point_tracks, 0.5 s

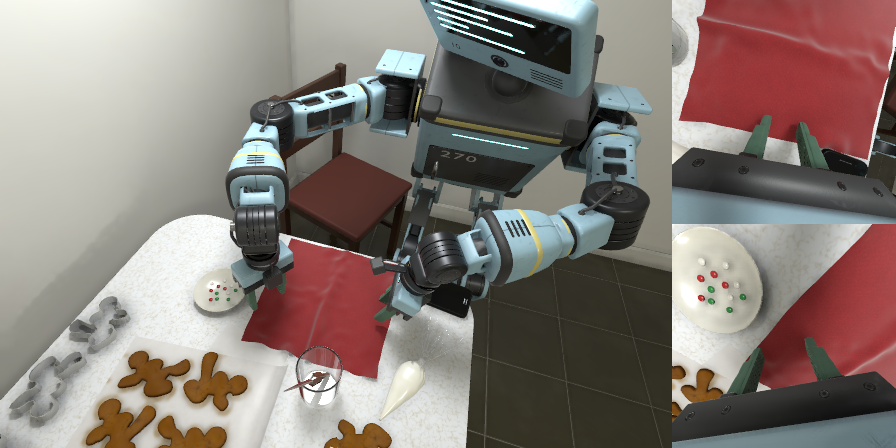R -145 151 809, -5 71 70, 77 -42 48, 58. L 100 176 805, -39 57 72, 28 -67 68, 36. Camera 722, 4 -71 -70
0: (261.2, 257.4, 0.725)
1: (250.0, 303.9, 0.790)
2: (281.6, 285.3, 0.827)
10: (413.2, 280.5, 0.718)
11: (385.0, 296.1, 0.824)
12: (379.7, 317.9, 0.786)

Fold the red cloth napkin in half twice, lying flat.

0: (268.3, 241.3, 0.772)
1: (265.6, 291.5, 0.829)
2: (279.3, 265.0, 0.882)
10: (413.2, 280.4, 0.718)
11: (385.0, 296.0, 0.824)
12: (379.7, 317.8, 0.786)
